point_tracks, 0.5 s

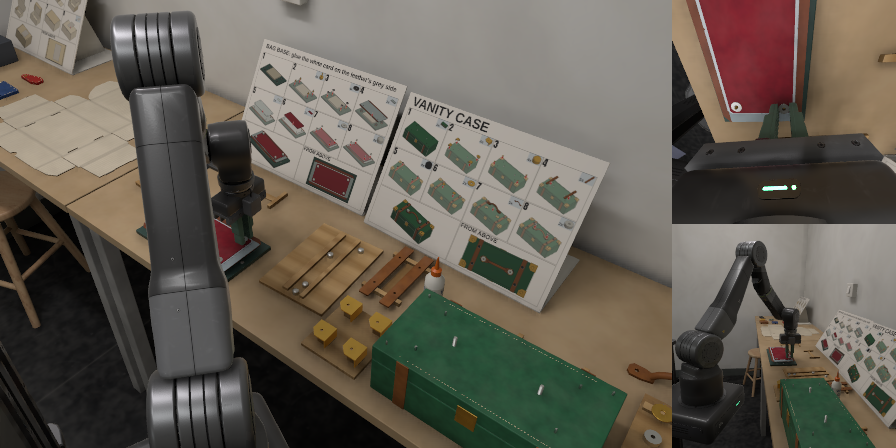R -191 23 1210, 0 77 64, 56 -53 64, 15. Base. Camera 834, 0 -77 -64
0: (236.4, 187.4, 1.133)
1: (237.2, 238.8, 1.199)
2: (248.2, 229.6, 1.221)
base: (0.000, 0.000, 0.000)

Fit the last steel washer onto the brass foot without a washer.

0: (236.4, 190.3, 1.137)
1: (237.7, 241.0, 1.204)
2: (247.8, 232.6, 1.224)
